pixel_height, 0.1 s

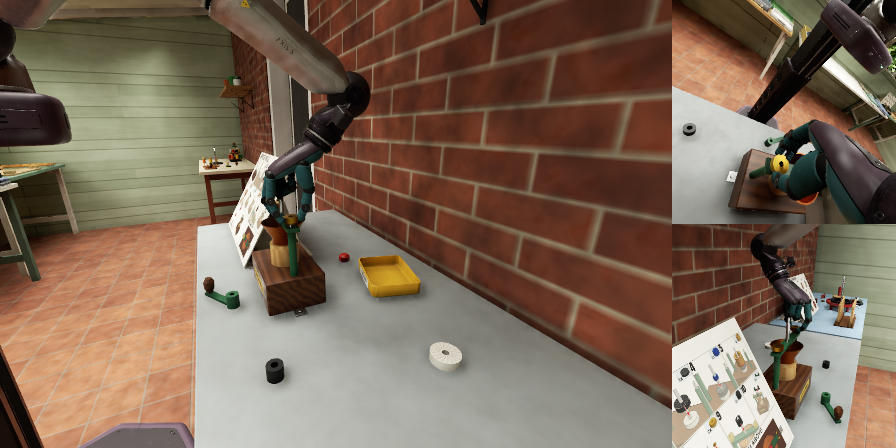R -88 154 539, 0 100 0, -99 0 -13, 21, tips 14 28 124, 24 64 125, 6 63 125, -10 43 56, -22 42 51. Base. Camera 348, 0 31 95, 100 2 0

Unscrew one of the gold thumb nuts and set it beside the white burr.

R289214193500469501485t504520494i498490497m500493497r500500500l500500500 B500500500
